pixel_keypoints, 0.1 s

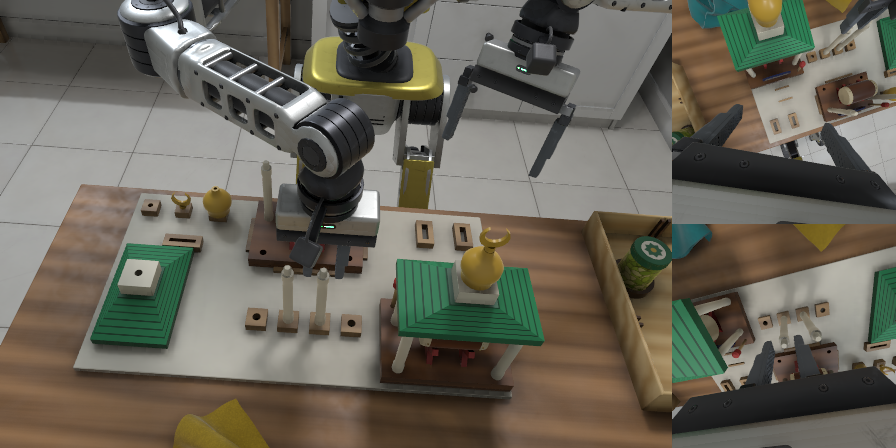R -15 53 667, -6 65 76, -100 -7 -2, 29. L 202 -98 686, -24 82 52, -84 -44 31, 110. Base. Camera 701, 6 -65 -76

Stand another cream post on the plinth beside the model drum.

R492478521506574518468569518 L694249501 B500500500
